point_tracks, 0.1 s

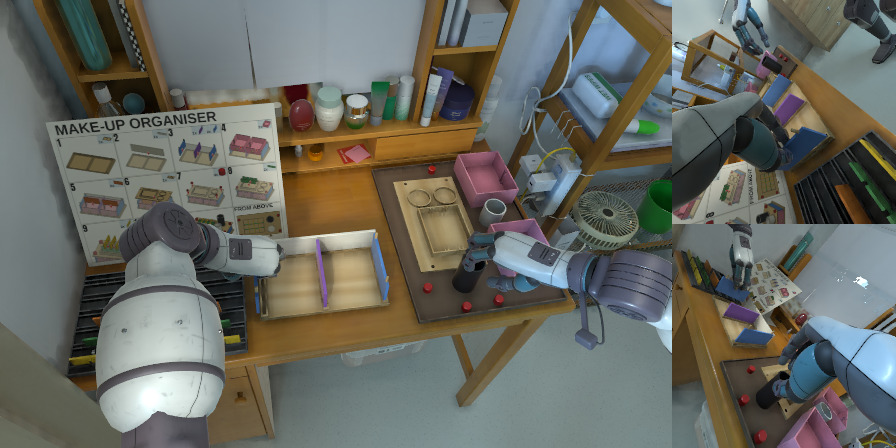R 274 87 865, -25 29 92, -73 -68 1, 30, tips 21 32 153, 30 83 155, 6 83 154. L -151 86 878, -10 25 96, -99 10 -13, 1, tips 21 -45 153, 30 -67 155, 5 -67 154. Base. Camera 1605, 4 -61 -79
0: (523.7, 255.8, 0.754)
1: (493.2, 279.5, 0.864)
2: (473.2, 261.0, 0.865)
3: (0.021, 0.032, 0.153)
4: (0.030, 0.083, 0.155)
5: (0.006, 0.083, 0.154)
10: (249.6, 257.1, 0.762)
11: (248.8, 269.4, 0.877)
12: (260.3, 268.1, 0.879)
13: (0.021, -0.045, 0.153)
14: (0.030, -0.067, 0.155)
15: (0.005, -0.067, 0.154)
base: (0.000, 0.000, 0.000)

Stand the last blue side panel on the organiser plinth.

0: (523.8, 255.9, 0.754)
1: (493.2, 279.6, 0.864)
2: (473.2, 261.1, 0.865)
10: (253.6, 261.0, 0.772)
11: (252.8, 272.9, 0.886)
12: (263.4, 271.8, 0.889)
13: (0.022, -0.055, 0.150)
14: (0.030, -0.059, 0.152)
15: (0.006, -0.063, 0.152)
